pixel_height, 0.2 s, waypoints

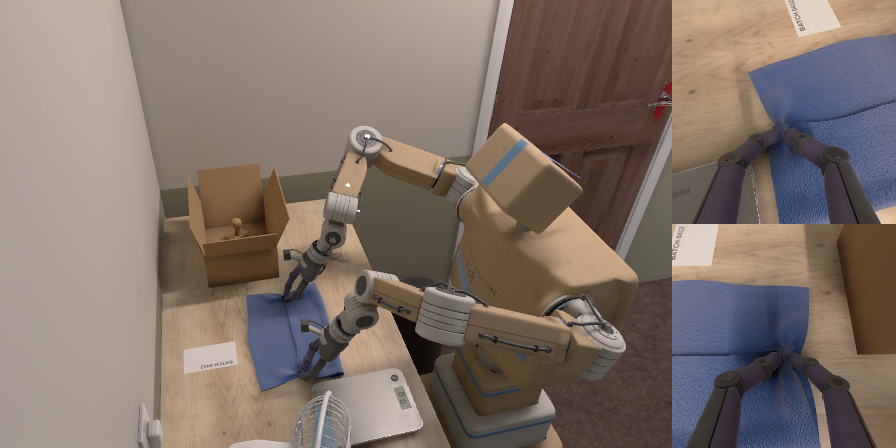R -118 1051 1093, -52 85 -10, -18 0 98, 6, tips 0 -11 146, 0 12 148. L -60 1050 843, -53 85 0, -1 0 100, 5, tips 0 8 147, 0 -13 148. Camera 1071, 1 59 80, 100 -1 0

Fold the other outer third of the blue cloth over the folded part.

R288293024500500500494t500520492i500471486 L305367024503500499495t500469481i500545470
